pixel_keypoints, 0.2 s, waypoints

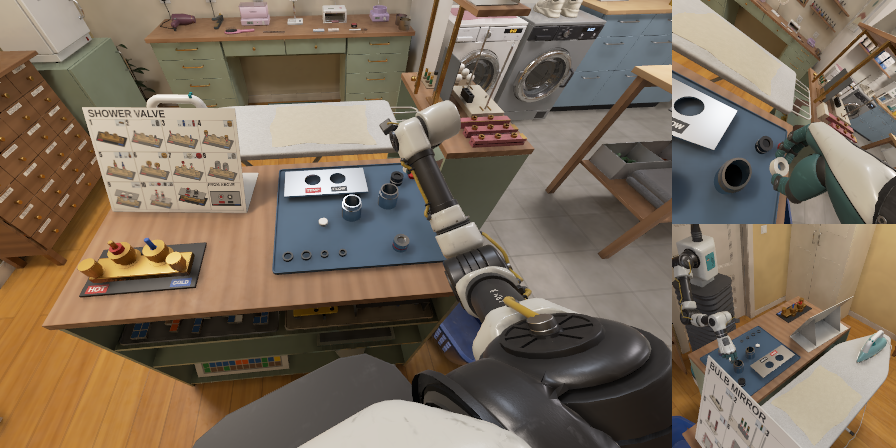R 207 -165 776, 0 63 78, 12 -77 62, 20, tips 15 30 124, 24 65 125, 6 65 125, -10 42 56, -22 41 51. Base. Head -25 50. Camera 643, 0 -63 -77

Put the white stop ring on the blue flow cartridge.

R578356497569418502568409491t502515495i499492498m500493497r500500500l500500500 E500500
